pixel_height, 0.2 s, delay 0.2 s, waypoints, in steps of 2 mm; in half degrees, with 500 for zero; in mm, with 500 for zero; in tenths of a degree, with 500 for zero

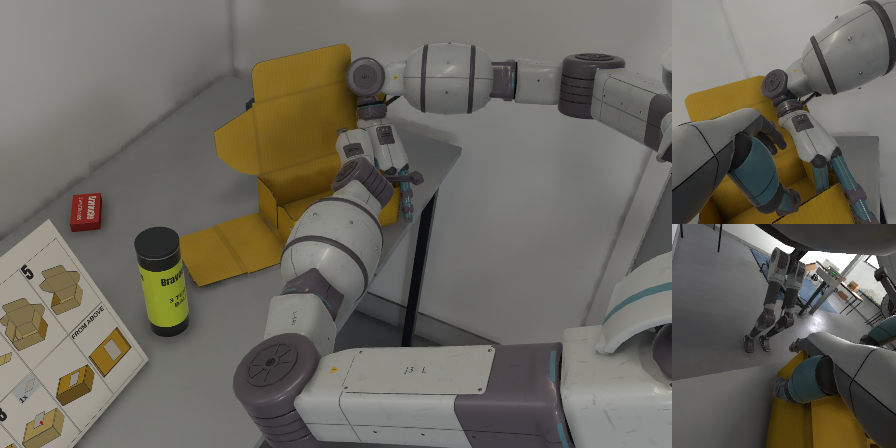R 148 964 1246, -2 100 4, 32 4 -95, 20, tips 33 66 146, 34 157 140, 6 55 142. L 88 871 1200, 12 83 55, 30 50 -81, 73, tips 21 -11 153, 30 -104 154, 6 -105 154. Base. Camera 1810, 3 65 76, 100 -4 0

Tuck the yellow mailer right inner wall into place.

R385196415500501499497t490501499i499499500m501497499 L360169468500500500506t500506500i500500500m500500500 B500500500
